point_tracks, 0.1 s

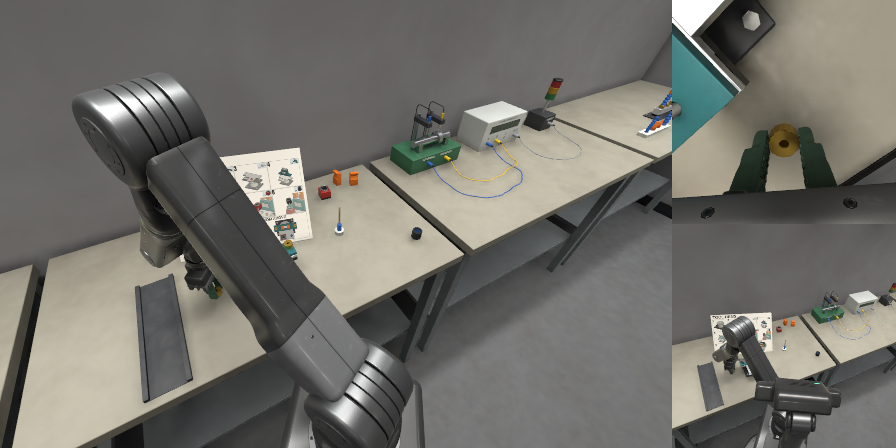R -326 179 818, -1 73 68, -14 67 -73, 25. Base. Camera 736, 0 -73 -68
0: (202.3, 260.1, 0.736)
1: (218.6, 282.0, 0.834)
2: (211.6, 295.7, 0.802)
base: (0.000, 0.000, 0.000)

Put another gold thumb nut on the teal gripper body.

0: (201.7, 258.6, 0.733)
1: (216.3, 284.4, 0.822)
2: (213.1, 290.7, 0.807)
